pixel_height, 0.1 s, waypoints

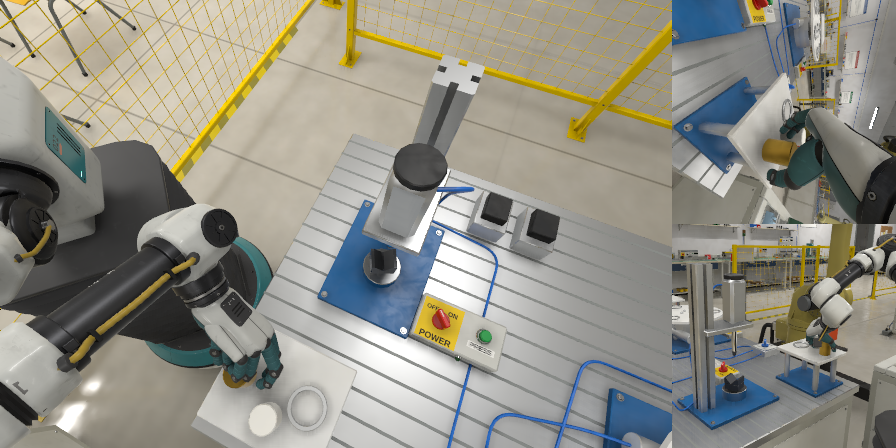R -146 554 22, -22 77 -60, 94 1 -34, 60, tips 15 10 124, 23 85 125, 6 84 126, -10 40 66, -21 39 59. Camera 716, 0 90 43, 100 0 0

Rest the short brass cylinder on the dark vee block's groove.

R241367160500499499501t500499500i500500500m500500500r500500499l500500500
